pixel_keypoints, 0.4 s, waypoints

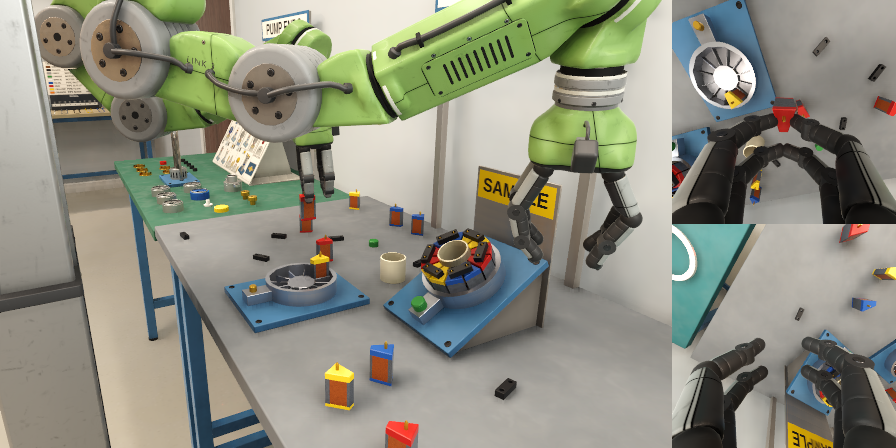R 242 22 534, 6 90 43, -93 -10 34, 40, tips 18 -28 147, 18 28 147, -18 28 147, -18 -28 147. L -34 -57 930, 8 94 33, -18 -31 93, 11, tips 18 13 145, 18 -14 145, -18 -5 142, -18 5 142. Base. Camera 1263, -1 -95 -31

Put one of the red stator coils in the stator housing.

R742364500759534498693524501t500500500i500500500m500501500r500500500 L450375407458479402455484411t500475487i500536478m500527483r500474483 B500500500
